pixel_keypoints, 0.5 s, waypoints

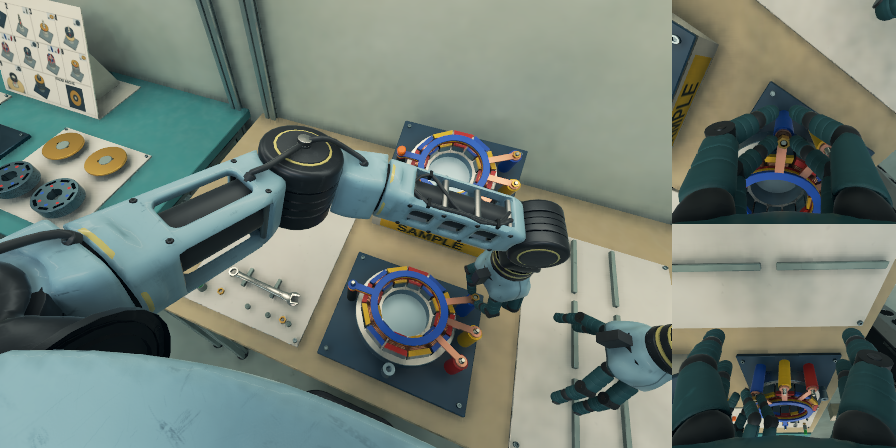R 380 220 507, -23 45 86, -38 77 -51, 112, tips 19 -66 132, 19 66 131, -19 66 131, -19 -66 131. L 277 130 581, 12 53 84, 20 82 -54, 9, tips 18 12 131, 19 -13 131, -19 -14 132, -19 14 132. Base. Camera 1532, 0 -55 -83

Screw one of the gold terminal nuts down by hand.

Rt500500500i500500500m500500500r500499500 L669564498649622489649596494t500501501i500500501m500502499r500497499 B500500500
